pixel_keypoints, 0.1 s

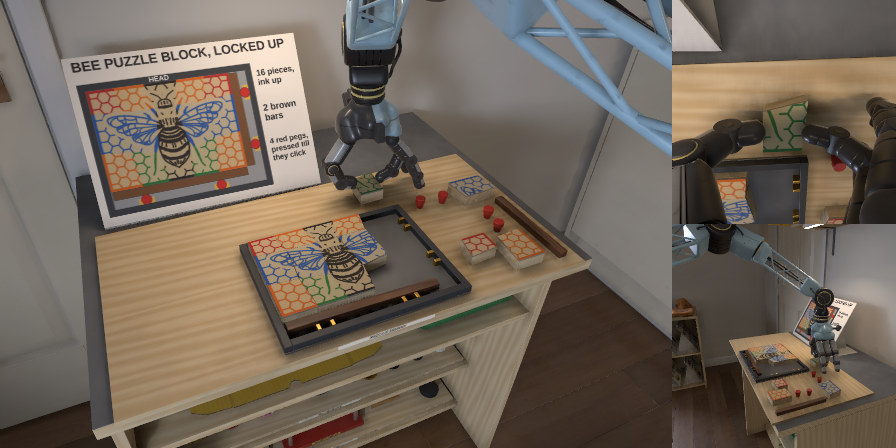R 59 -81 999, 2 78 62, 95 -22 24, 38, tips 0 -32 159, 30 99 174, 0 29 161, -30 99 175. Camera 591, 1 -79 -62

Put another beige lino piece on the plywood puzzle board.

R531359503519444505540437502t500517492i500497502m500475487r500497501
